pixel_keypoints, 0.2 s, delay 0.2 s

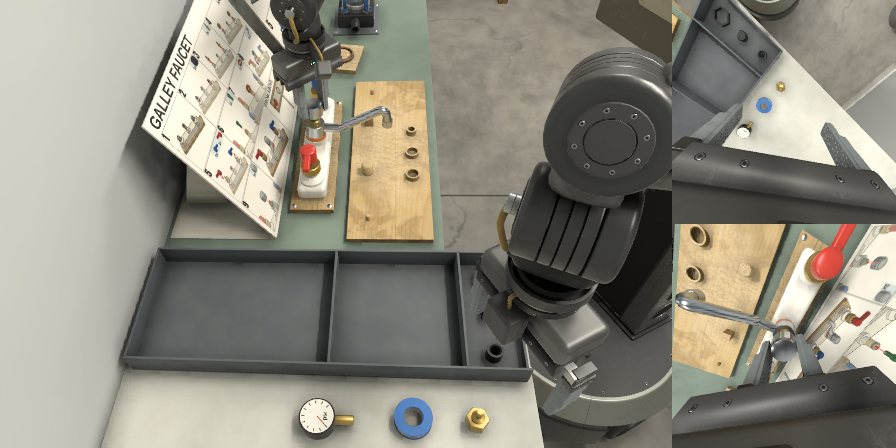R -42 -212 986, 7 62 78, -82 49 -31, 33. L 182 127 551, 7 62 78, 42 69 -58, 110. Camera 761, -7 -62 -78

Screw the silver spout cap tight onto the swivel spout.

R469244506487321504465337506 L705592500721771500641611500
